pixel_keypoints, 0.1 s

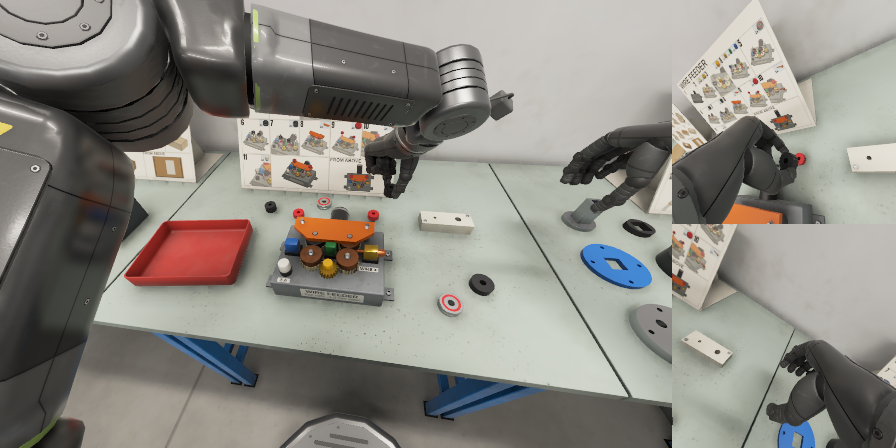R 411 -56 380, -11 68 73, 10 -72 68, 58, tips 15 11 124, 21 83 126, 4 83 125, -12 84 122, -27 85 109. L 111 -75 464, 2 70 71, 30 67 -68, 11, tips 15 -28 124, 15 -63 125, 7 -45 63, -10 -43 56, -22 -42 51. Base. Head 8 35. Camera 396, -3 -70 -71

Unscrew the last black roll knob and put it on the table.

R831337498762470503734429494t500500500i500500500m500500500r500500500l500501500 L570359579561445574557437557t501485496i502516495m500500500r500500500l501500500 B500500500
